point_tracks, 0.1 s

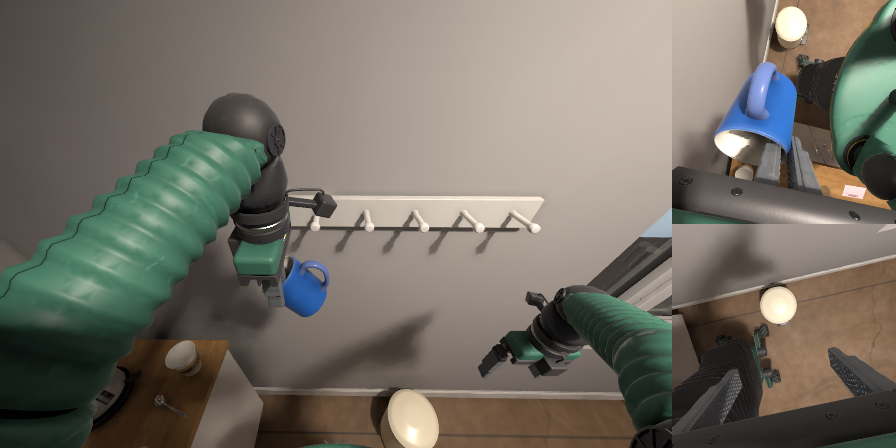R 407 343 524, 0 79 61, 100 0 0, 110. L -98 119 379, -4 79 61, 0 61 -79, 10. Base. Head 0 38. Camera 931, 0 -79 -61
0: (537.4, 346.3, 0.451)
1: (481.2, 369.6, 0.524)
2: (536.8, 369.7, 0.524)
10: (266.2, 241.1, 0.305)
11: (275.0, 301.6, 0.367)
12: (278.6, 286.1, 0.391)
base: (0.000, 0.000, 0.000)
head: (0.002, 0.658)

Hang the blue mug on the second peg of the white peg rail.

0: (537.2, 346.2, 0.450)
1: (481.0, 369.5, 0.524)
2: (536.6, 369.7, 0.524)
10: (264.1, 238.1, 0.312)
11: (275.6, 295.0, 0.378)
12: (278.0, 285.0, 0.394)
head: (0.000, 0.658)
